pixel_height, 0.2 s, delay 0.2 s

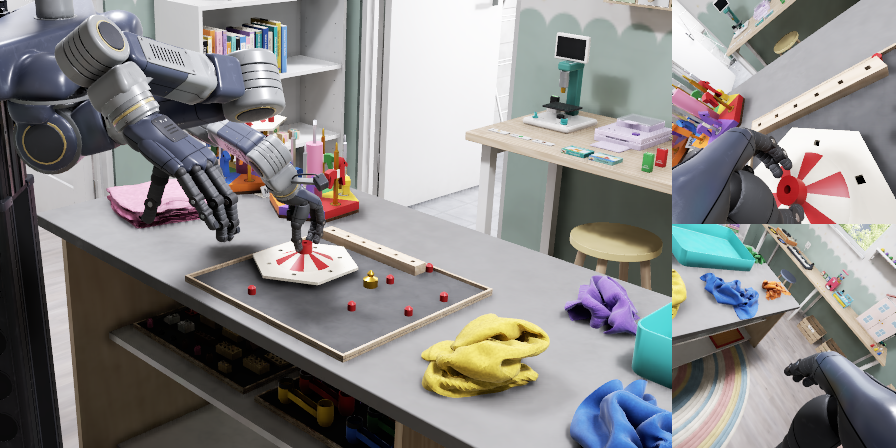R -175 430 1147, 1 100 0, 93 -2 -37, 96, tips 15 -12 123, 21 106 124, 4 106 125, -13 107 122, -28 104 102. L -47 749 1888, 0 100 0, -51 0 -86, 38, tips 15 -20 124, 23 -74 125, 6 -72 125, -10 -40 66, -22 -39 59. Base. Camera 816, 1 35 94, 100 -2 0

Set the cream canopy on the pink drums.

R188220386t500500500 L305243060500500500490t500494500i500506500m500506500r500500500l501500500 B500500500
